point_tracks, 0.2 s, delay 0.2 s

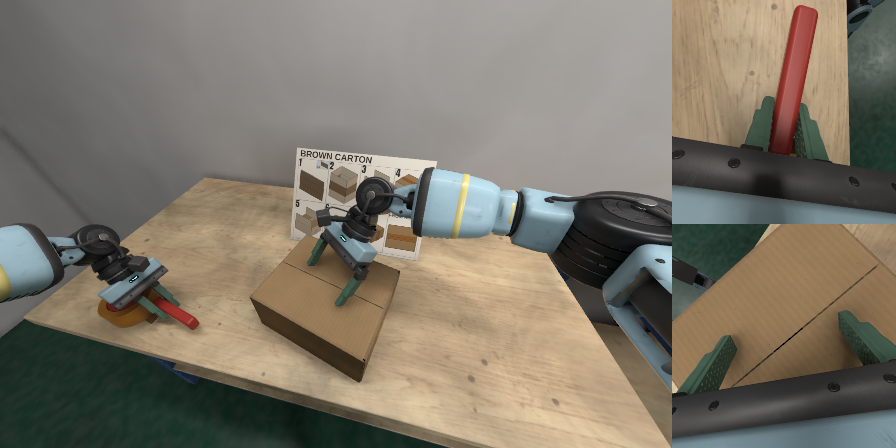R -22 119 487, -49 82 29, -55 -55 63, 109. L -411 207 548, 46 78 41, -43 60 -67, 22. Base. Head 0 41. Camera 1331, 0 -75 -66
0: (353.5, 233.3, 0.452)
1: (341.9, 300.8, 0.446)
2: (310.9, 258.6, 0.528)
10: (125.5, 273.7, 0.498)
11: (158.9, 315.2, 0.534)
12: (174.9, 300.5, 0.562)
base: (0.000, 0.000, 0.000)
head: (0.002, 0.723)

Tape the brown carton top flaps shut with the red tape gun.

0: (352.1, 235.5, 0.457)
1: (342.0, 302.7, 0.450)
2: (310.7, 261.0, 0.533)
10: (96.5, 262.1, 0.425)
11: (140.8, 307.8, 0.466)
12: (150.7, 300.2, 0.478)
